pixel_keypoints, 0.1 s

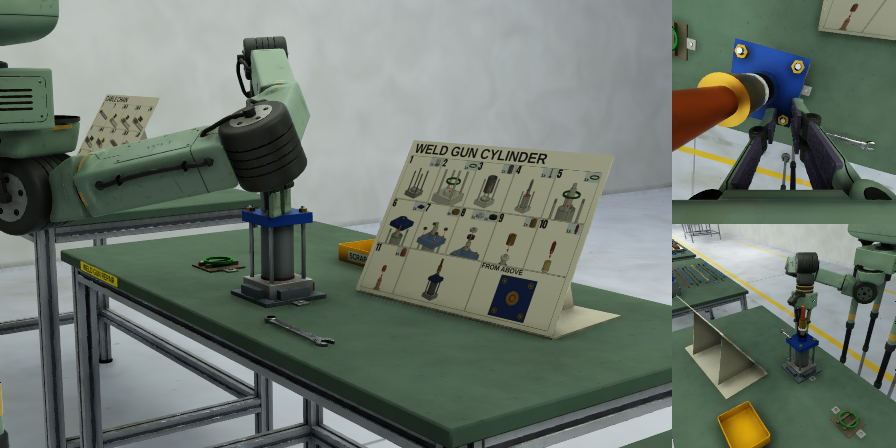R -107 -35 1630, 3 95 31, 76 18 -62, 19. Base. Camera 408, 0 -99 -17

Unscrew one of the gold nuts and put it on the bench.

R433365500427464502447471498 B500500500
